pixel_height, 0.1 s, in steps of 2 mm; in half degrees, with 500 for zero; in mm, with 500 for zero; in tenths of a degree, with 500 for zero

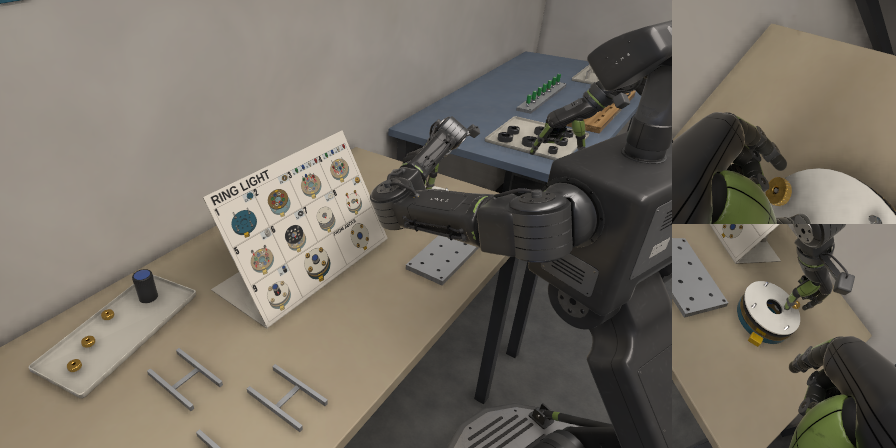R 542 574 1171, -1 100 -1, -98 -1 22, 72, tips 15 -12 123, 15 105 124, 7 44 75, -10 40 67, -21 39 59. L 224 706 1257, 0 100 1, 53 0 -85, 26, tips 15 -20 125, 15 -78 124, 7 -44 74, -10 -40 66, -21 -39 60. Base. Camera 1614, -1 55 83, 100 2 0

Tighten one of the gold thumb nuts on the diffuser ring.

R556151520500500500501t501500500i500500501m500500500r500500500l500500500 L421183455500500500501t500502500i500503501m500500500l500500500 B500500500
